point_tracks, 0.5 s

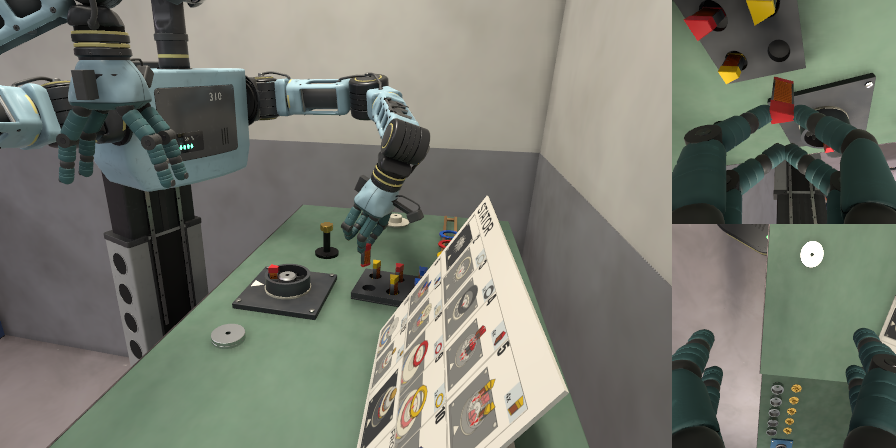R -269 -66 549, 0 94 35, 99 4 -11, 112, tips 19 -66 131, 19 66 131, -19 66 131, -19 -66 131. L 44 31 862, -34 78 52, -54 29 -79, 13, tips 19 13 130, 19 -16 131, -19 -5 127, -19 6 127. Base. Camera 451, 0 -94 -35
0: (106.0, 70.5, 0.507)
1: (75.0, 169.1, 0.556)
2: (172.6, 172.3, 0.542)
3: (0.019, -0.066, 0.131)
4: (0.019, 0.066, 0.131)
5: (-0.019, 0.066, 0.131)
6: (-0.019, -0.066, 0.131)
10: (381.0, 188.9, 0.799)
11: (353.0, 241.1, 0.849)
12: (361.3, 235.9, 0.875)
13: (0.019, 0.013, 0.130)
14: (0.019, -0.016, 0.131)
15: (-0.019, -0.005, 0.127)
16: (-0.019, 0.006, 0.127)
base: (0.000, 0.000, 0.000)

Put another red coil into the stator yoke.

0: (105.4, 70.6, 0.506)
1: (74.4, 169.3, 0.555)
2: (172.1, 172.4, 0.541)
10: (338.2, 187.4, 0.781)
11: (333.6, 233.7, 0.865)
12: (343.6, 233.9, 0.865)
13: (0.019, -0.002, 0.124)
14: (0.019, 0.009, 0.119)
15: (-0.019, 0.007, 0.121)
16: (-0.019, -0.006, 0.121)
